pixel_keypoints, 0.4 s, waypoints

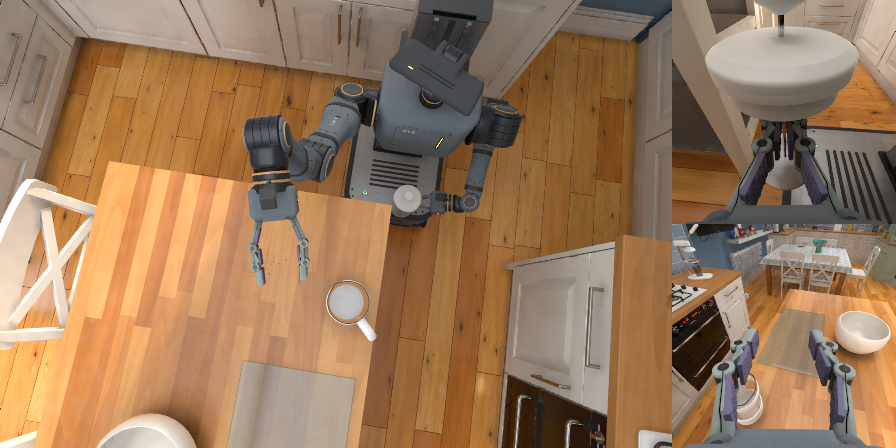R -92 83 721, 9 99 9, -100 10 -2, 58. L 257 -80 1585, -96 -2 26, 7 -99 15, 4. Camera 2062, 0 -18 -98

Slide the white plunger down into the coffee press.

R438466500 L601467499568464499567469500
